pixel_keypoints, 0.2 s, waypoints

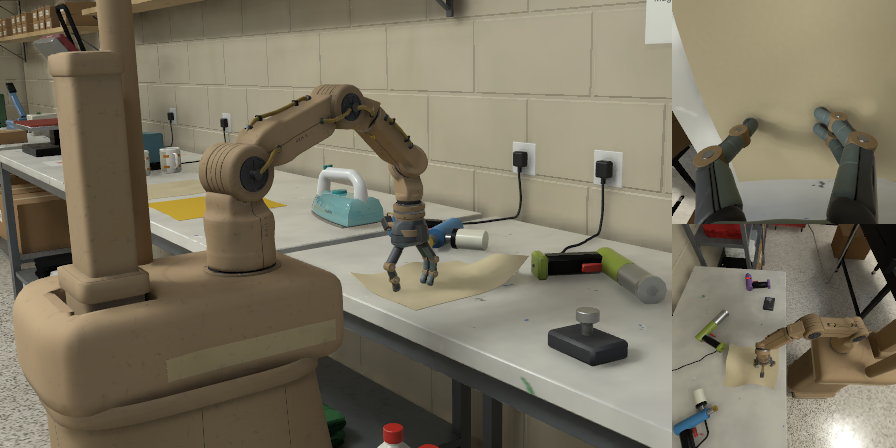R 143 110 1569, 5 98 21, 84 -15 51, 56, tips 0 -34 122, 10 36 123, -10 37 123. Camera 445, -4 -98 -20

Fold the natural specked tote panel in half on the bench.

R560498491544596490579584492t500495501i500500501m500500500
